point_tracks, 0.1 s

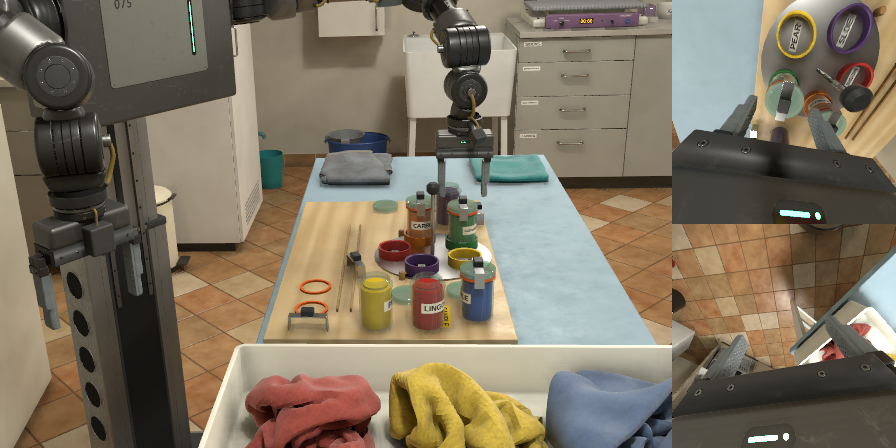R -309 99 1039, 3 93 36, 68 -29 68, 110. L 256 -69 1634, 4 93 36, -100 1 8, 72. Base. Camera 1522, -4 -93 -36
0: (80.0, 212.5, 0.995)
1: (47.4, 318.8, 0.994)
2: (136.5, 283.1, 1.083)
10: (463.3, 131.1, 1.591)
11: (439.1, 189.3, 1.637)
12: (485.2, 188.8, 1.630)
base: (0.000, 0.000, 0.000)

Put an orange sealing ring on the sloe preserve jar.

0: (79.4, 212.4, 0.995)
1: (46.9, 318.8, 0.994)
2: (136.1, 283.0, 1.083)
10: (460.7, 121.4, 1.610)
11: (436.9, 179.1, 1.656)
12: (482.3, 178.6, 1.649)
